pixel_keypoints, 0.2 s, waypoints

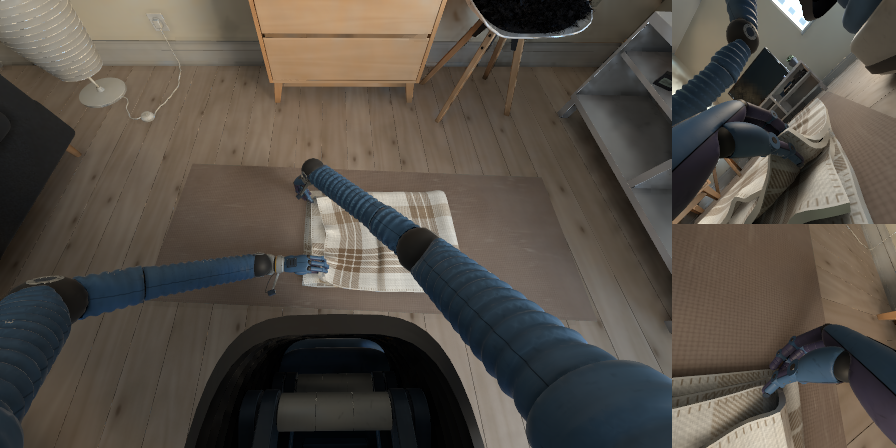R -127 -117 1075, 18 55 82, -73 -48 49, 21, tips 15 21 145, 24 57 143, 6 56 142, -11 59 139. L -58 183 922, 69 26 68, -72 33 61, 16, tips 16 -29 145, 23 -61 142, 8 -60 145, -11 -54 138. Camera 981, 1 -42 -91

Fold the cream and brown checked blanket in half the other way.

R464433501475464496467456506t500491500i499515500m500515500r501512498 L460562497479570506491565487t498520499i500489501m497488496r501483499
